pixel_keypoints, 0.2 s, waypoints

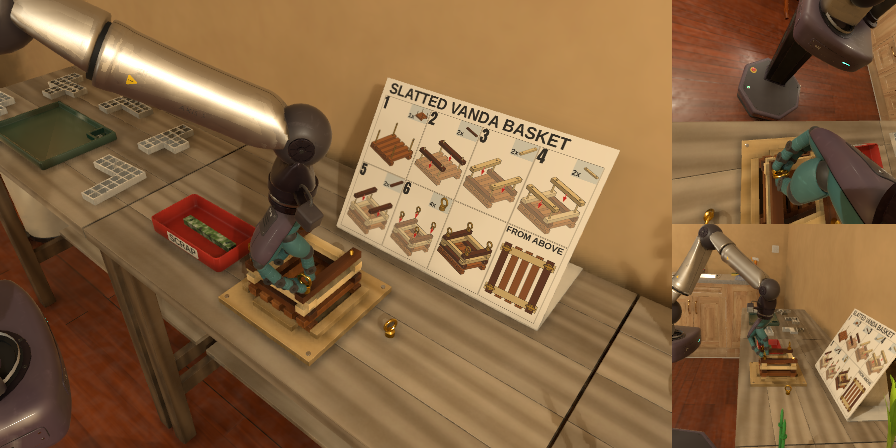R -49 83 809, 44 63 65, -88 46 15, 5, tips 11 37 124, 24 53 125, 6 60 126, -10 43 56, -22 42 51. Base. Camera 672, -1 -79 -61

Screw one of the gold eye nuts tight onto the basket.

R423508501472577502461586501t509512497i498494498m500492497r500500500l500500500 B500500500
